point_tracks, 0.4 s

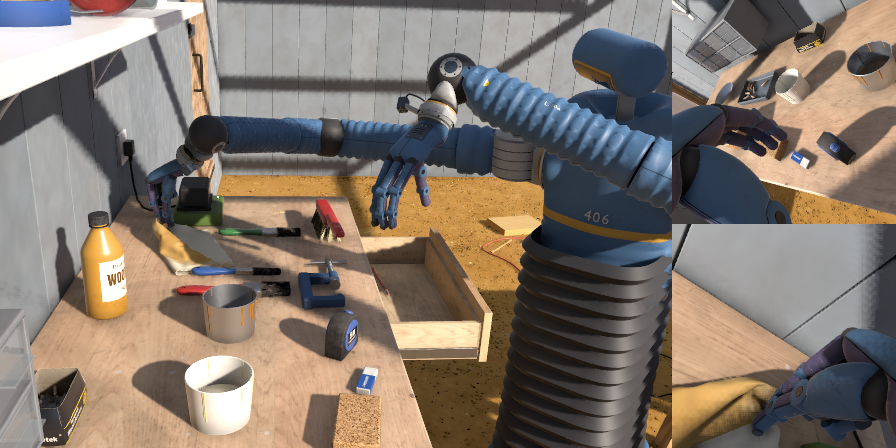R -399 -11 1520, -8 93 36, -97 -15 18, 0, tips 16 28 145, 15 43 143, 6 36 76, -9 36 58. L 116 -24 1102, -3 94 35, 64 -25 73, 116, tips 15 27 139, 23 -111 142, 6 -111 142, -10 -112 137. Camera 742, 3 -94 -35
0: (163.6, 169.0, 1.477)
1: (168.4, 218.9, 1.518)
2: (160.5, 217.6, 1.522)
3: (0.016, 0.028, 0.145)
4: (0.015, 0.043, 0.143)
5: (0.006, 0.036, 0.076)
6: (-0.009, 0.036, 0.058)
10: (408.1, 139.3, 1.061)
11: (424.7, 199.8, 1.152)
12: (379.5, 218.4, 1.053)
13: (0.015, 0.027, 0.139)
14: (0.023, -0.111, 0.142)
15: (0.006, -0.111, 0.142)
16: (-0.010, -0.112, 0.137)

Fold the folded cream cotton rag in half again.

0: (165.0, 167.4, 1.478)
1: (169.5, 217.3, 1.519)
2: (161.4, 216.0, 1.523)
3: (0.017, 0.061, 0.140)
4: (0.021, 0.013, 0.124)
5: (0.007, 0.036, 0.073)
6: (-0.009, 0.036, 0.057)
10: (407.8, 139.3, 1.060)
11: (424.5, 199.8, 1.151)
12: (379.2, 218.5, 1.052)
